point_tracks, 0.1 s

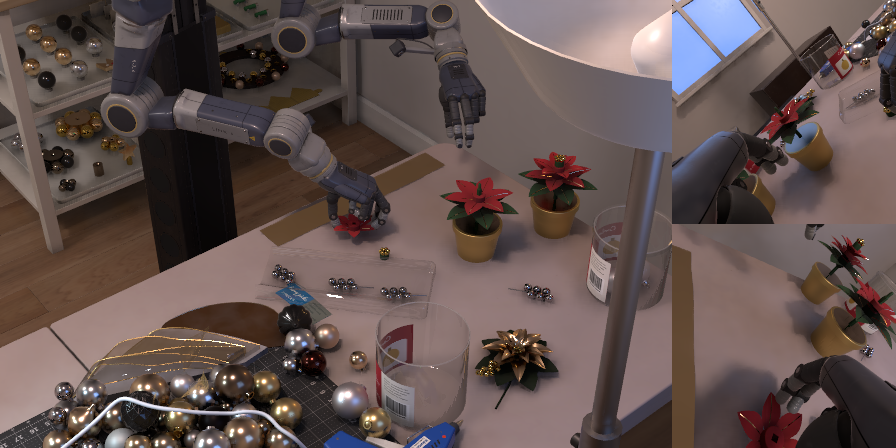R 41 -7 2005, 6 80 60, 100 -4 -4, 57, tips 15 7 124, 23 79 125, 6 78 125, -10 41 57, -22 42 51. L 232 -169 2064, 9 96 26, -15 -24 96, 88, tips 15 5 124, 24 -98 126, 6 -98 126, -10 -40 66, -22 -39 59. Base. Camera 1234, -3 -80 -60
0: (353.5, 166.0, 1.933)
1: (336.3, 220.3, 2.006)
2: (377.4, 218.5, 2.003)
3: (0.015, 0.007, 0.124)
4: (0.023, 0.079, 0.125)
5: (0.006, 0.078, 0.125)
6: (-0.010, 0.041, 0.057)
7: (-0.022, 0.042, 0.051)
10: (452.2, 72.6, 2.033)
11: (448.9, 130.4, 2.116)
12: (463.3, 139.8, 2.012)
13: (0.015, 0.005, 0.124)
14: (0.024, -0.098, 0.126)
15: (0.006, -0.098, 0.126)
16: (-0.010, -0.040, 0.066)
17: (-0.022, -0.039, 0.059)
base: (0.000, 0.000, 0.000)

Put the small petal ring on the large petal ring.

0: (353.2, 160.1, 1.924)
1: (339.8, 214.7, 1.998)
2: (373.2, 213.2, 1.995)
3: (0.016, 0.016, 0.124)
4: (0.023, 0.076, 0.125)
5: (0.006, 0.074, 0.124)
6: (-0.010, 0.042, 0.056)
7: (-0.021, 0.042, 0.050)
13: (0.015, 0.006, 0.124)
15: (0.006, -0.099, 0.126)
